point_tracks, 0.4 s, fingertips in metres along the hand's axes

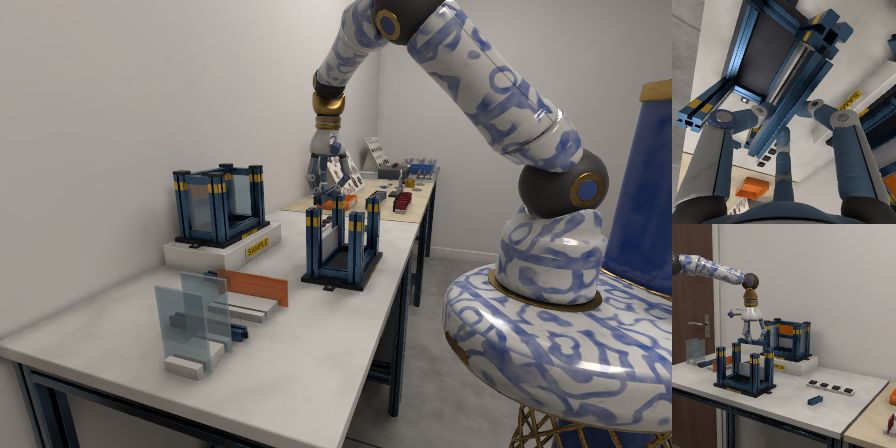R -24 -81 846, -4 95 31, -95 -13 27, 27, tips 0 -20 146, 19 11 146, -20 10 146. Base. Camera 355, 1 -96 -28
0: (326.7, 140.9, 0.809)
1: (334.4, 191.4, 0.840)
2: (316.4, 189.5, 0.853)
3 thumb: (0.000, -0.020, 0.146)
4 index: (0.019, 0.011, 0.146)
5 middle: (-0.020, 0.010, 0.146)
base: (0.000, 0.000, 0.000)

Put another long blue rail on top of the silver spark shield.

0: (325.9, 144.2, 0.809)
1: (331.0, 194.2, 0.843)
2: (318.8, 192.9, 0.852)
3 thumb: (0.000, -0.006, 0.139)
4 index: (0.015, 0.002, 0.143)
5 middle: (-0.015, 0.000, 0.142)
